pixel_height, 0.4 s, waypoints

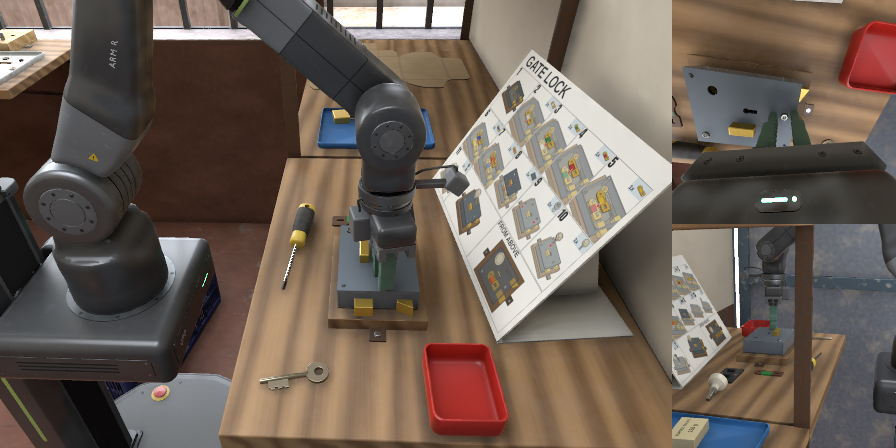R 60 466 503, 2 100 -1, 19 -1 -98, 18. Camera 537, -1 60 80, 100 1 0

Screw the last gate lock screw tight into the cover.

R384274073499450501500
